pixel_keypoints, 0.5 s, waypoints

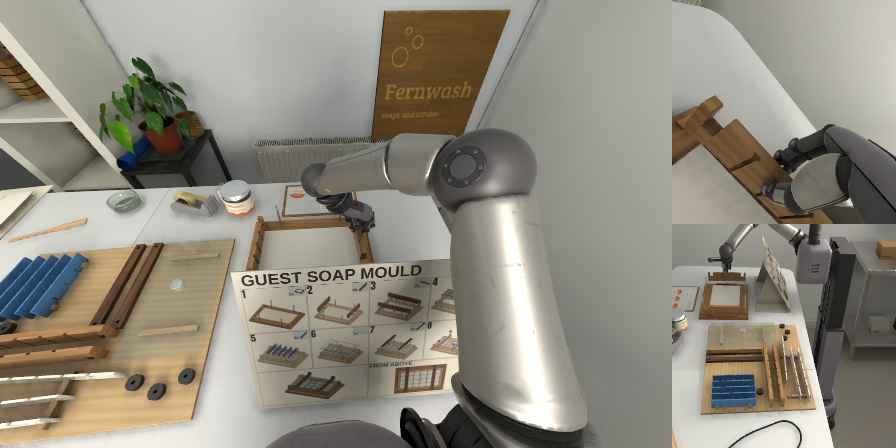R 59 12 602, 0 66 75, 100 -5 4, 9, tips 13 28 105, 21 49 106, 5 50 105, -9 35 48. Base. Head -6 49. Camera 564, 0 -66 -75

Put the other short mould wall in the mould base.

R527463531519511527526511525t503519493i498490496m500492497r500500500 B500500500
